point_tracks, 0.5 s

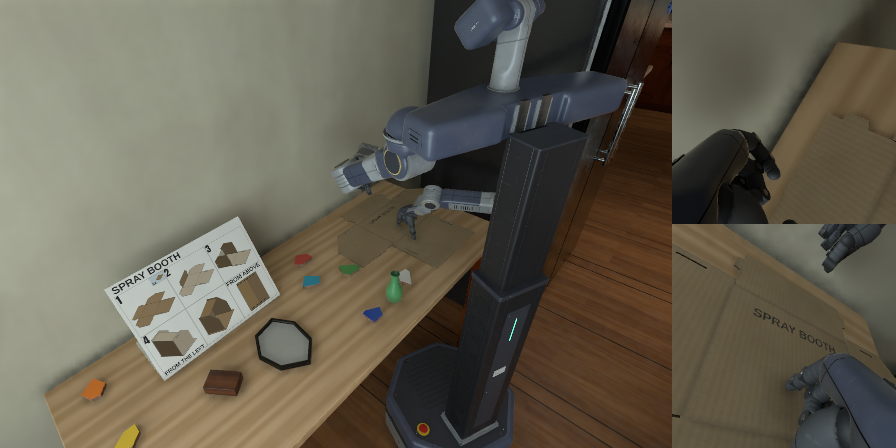R 280 22 1511, 6 80 59, -46 -50 73, 59, tips 15 -3 126, 15 99 126, 6 43 72, -10 41 64, -21 39 57. L 129 -132 1644, 14 90 40, 31 35 -88, 24, tips 16 -20 106, 16 -75 108, 6 -44 74, -10 -40 66, -21 -39 60. Base. Camera 946, -7 -80 -59
0: (406.5, 203.5, 1.440)
1: (411.1, 233.7, 1.482)
2: (399.2, 223.6, 1.540)
3: (0.015, -0.003, 0.126)
4: (0.015, 0.099, 0.126)
5: (0.006, 0.043, 0.072)
6: (-0.010, 0.041, 0.064)
7: (-0.021, 0.039, 0.057)
10: (361.7, 166.0, 1.595)
11: (366.7, 194.1, 1.624)
12: (362.8, 191.3, 1.663)
13: (0.016, -0.020, 0.106)
14: (0.016, -0.075, 0.108)
15: (0.006, -0.044, 0.074)
16: (-0.010, -0.040, 0.066)
17: (-0.021, -0.039, 0.060)
base: (0.000, 0.000, 0.000)

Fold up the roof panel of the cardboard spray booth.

0: (404.8, 199.8, 1.434)
1: (409.8, 230.1, 1.476)
2: (397.5, 220.6, 1.532)
3: (0.015, -0.005, 0.125)
4: (0.015, 0.098, 0.126)
5: (0.006, 0.044, 0.071)
6: (-0.010, 0.041, 0.063)
7: (-0.021, 0.040, 0.057)
10: (351.4, 173.6, 1.589)
11: (358.2, 201.1, 1.620)
12: (353.2, 198.6, 1.657)
14: (0.016, -0.074, 0.108)
17: (-0.022, -0.039, 0.060)
